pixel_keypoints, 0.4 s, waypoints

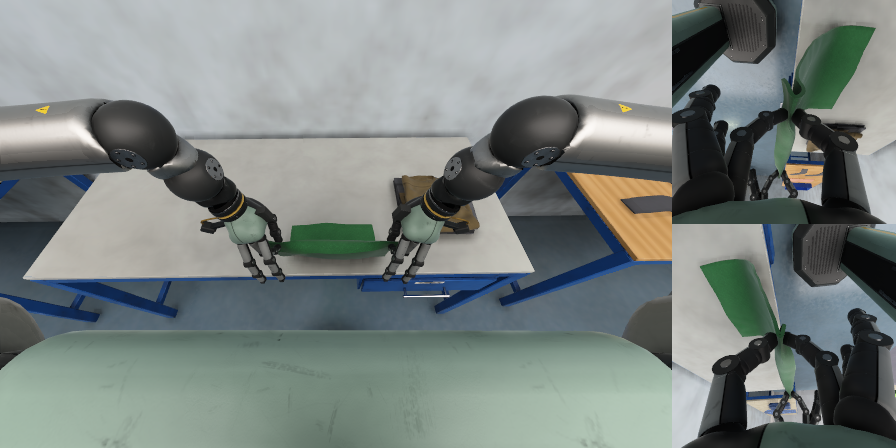R 131 46 512, -29 51 81, -2 84 -53, 1, tips 0 -15 145, 23 77 146, 0 3 146, -23 78 145. L -138 49 517, 30 52 80, 1 -84 54, 2, tips 0 17 144, 23 -77 145, 0 -2 146, -23 -77 145. Base. Head 0 58. Camera 1561, 0 -53 -85

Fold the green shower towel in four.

R587478490555519485556528491t500514495i500500500m500480489r500500500 L405480484438522480437530486t500488496i500500500m500518490r500500501 B500500500
